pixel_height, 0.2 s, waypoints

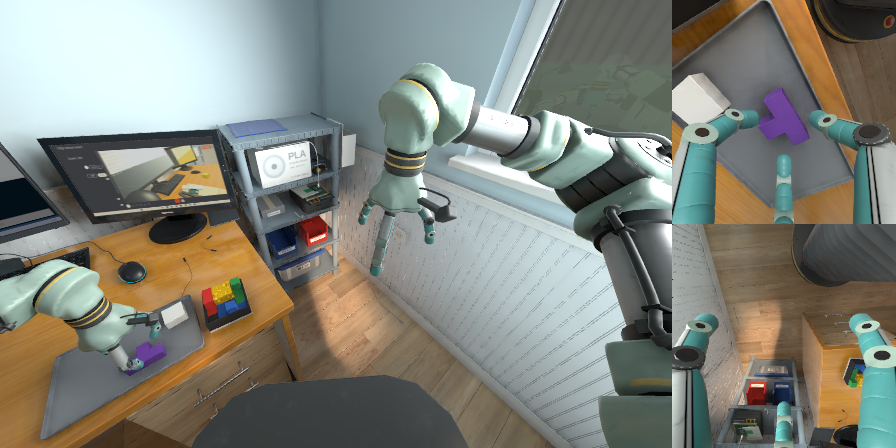R 105 297 329, 0 100 0, -100 0 -6, 142, tips 0 -82 147, 71 41 147, -71 41 147. L -466 554 232, 0 100 0, 61 0 -80, 61, tips 0 38 147, 33 -19 147, -33 -19 147. Base. Camera 612, 0 62 79, 100 0 0

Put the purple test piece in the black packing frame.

R388239315500500500500 L140352036500500500487t500496499i495503498m505503498 B500500500
